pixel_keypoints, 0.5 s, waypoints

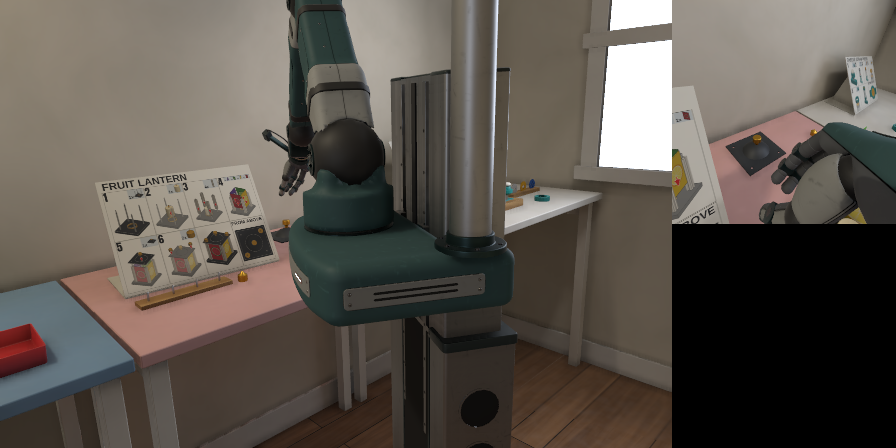R -139 -94 1396, -45 80 41, 40 -24 89, 21, tips 15 29 125, 21 65 126, 5 65 126. Base. Camera 437, -4 -97 -24

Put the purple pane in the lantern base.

R467393500445450497454446503t500500500i500501500m500500500 B388493571
